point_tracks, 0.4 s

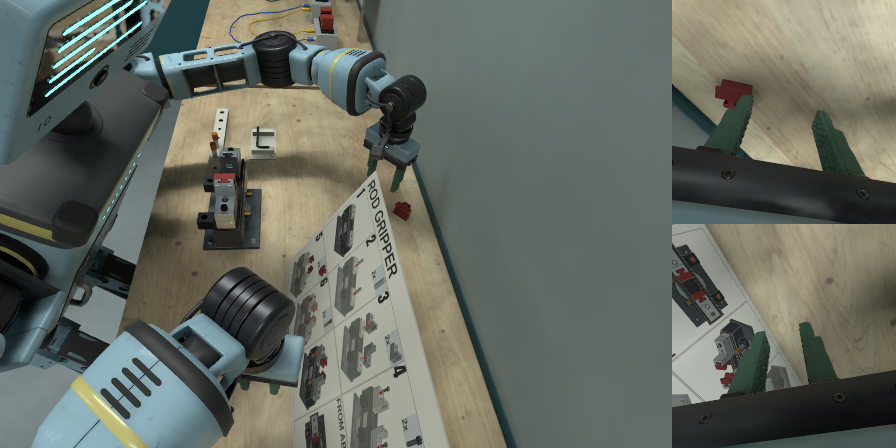R -106 223 549, -9 65 76, -99 -15 1, 30. L 109 -105 901, -9 65 75, -74 -55 39, 58. Base. Camera 694, 9 -65 -75
0: (253.9, 346.8, 0.458)
1: (277.0, 384.4, 0.549)
2: (241.9, 378.9, 0.549)
10: (392.5, 135.1, 0.811)
11: (369.2, 169.4, 0.916)
12: (395.7, 186.5, 0.886)
base: (0.000, 0.000, 0.000)

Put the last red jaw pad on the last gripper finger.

0: (253.4, 346.0, 0.458)
1: (276.6, 383.8, 0.549)
2: (241.4, 378.4, 0.549)
10: (392.2, 134.6, 0.811)
11: (368.9, 169.0, 0.916)
12: (395.4, 186.0, 0.886)
base: (0.029, -0.031, 0.000)
